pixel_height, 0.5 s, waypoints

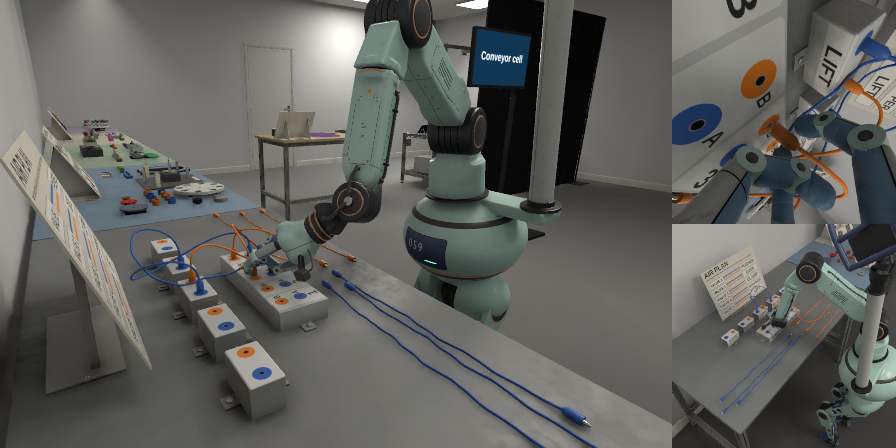R -159 330 751, -79 59 15, -58 -81 11, 29, tips 0 28 102, 18 8 144, -17 8 144. Base. Camera 390, 0 30 95, 100 -1 0

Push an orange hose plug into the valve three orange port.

R256265066500500500497t500500501i497500502m502501503 B500500500
